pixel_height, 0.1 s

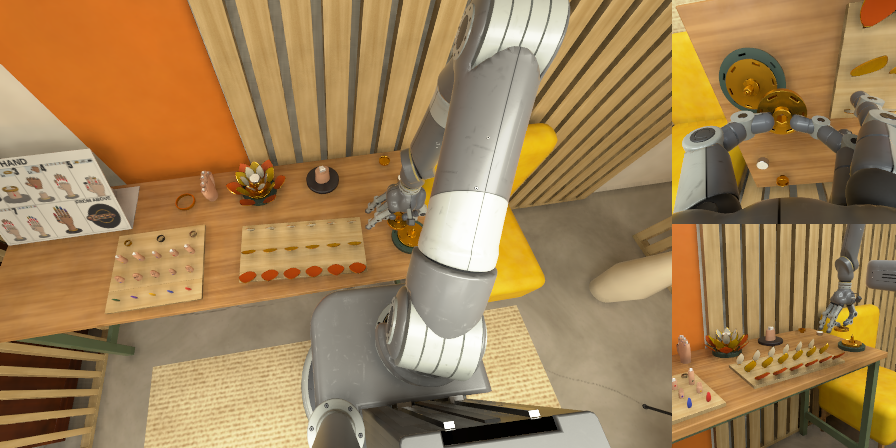R 203 871 485, 0 100 0, -100 0 2, 19, tips 0 -25 159, 30 95 176, 0 18 161, -30 95 176. Base. Head -6 62. Camera 989, 0 88 47, 100 0 0

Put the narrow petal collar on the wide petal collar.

R410221112500518499485t500512494i500501500m500481490r500500500
